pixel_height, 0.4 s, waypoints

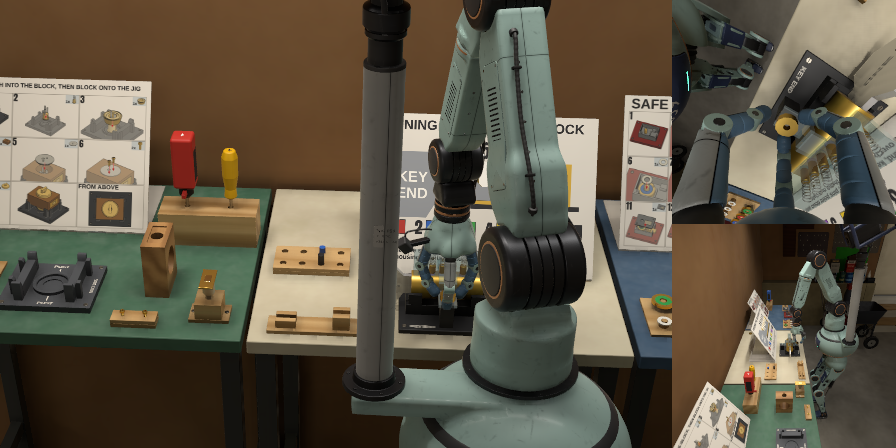R 198 1086 1526, 0 100 -9, 5 9 99, 34, tips 0 -25 147, 18 17 146, -22 13 146. Base. Camera 1163, 0 53 85, 100 -1 0

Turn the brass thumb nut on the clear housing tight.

R443293077502500500499t500500500i502495500m501500500 B500500500
